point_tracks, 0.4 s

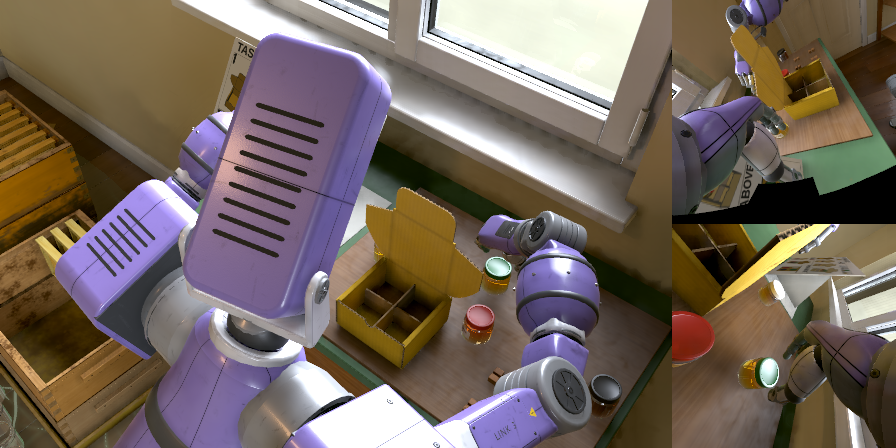R 309 62 1292, 28 40 87, -75 -48 46, 36, tips 15 12 125, 15 82 126, 6 44 74, -10 40 66. L -39 -32 1318, 0 69 72, -92 -29 28, 73, tips 15 -3 124, 21 -90 125, 4 -91 125, -12 -91 122. Base. Camera 1071, 0 -69 -72
0: (496.0, 230.9, 1.188)
1: (514.0, 263.8, 1.279)
2: (488.1, 248.6, 1.305)
3: (0.015, 0.012, 0.125)
4: (0.015, 0.082, 0.126)
5: (0.006, 0.044, 0.074)
6: (-0.010, 0.040, 0.066)
10: (312.8, 158.0, 1.231)
11: (292.3, 199.4, 1.330)
12: (336.6, 213.1, 1.305)
13: (0.015, -0.003, 0.124)
14: (0.021, -0.090, 0.125)
15: (0.004, -0.091, 0.125)
16: (-0.012, -0.091, 0.122)
base: (0.000, 0.000, 0.000)

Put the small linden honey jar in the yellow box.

0: (493.7, 237.5, 1.201)
1: (513.8, 270.8, 1.290)
2: (484.0, 253.2, 1.320)
3: (0.015, 0.006, 0.125)
4: (0.015, 0.089, 0.126)
10: (312.7, 158.0, 1.231)
11: (292.3, 199.4, 1.330)
12: (336.6, 213.1, 1.305)
13: (0.015, -0.002, 0.125)
15: (0.004, -0.090, 0.125)
16: (-0.012, -0.092, 0.122)
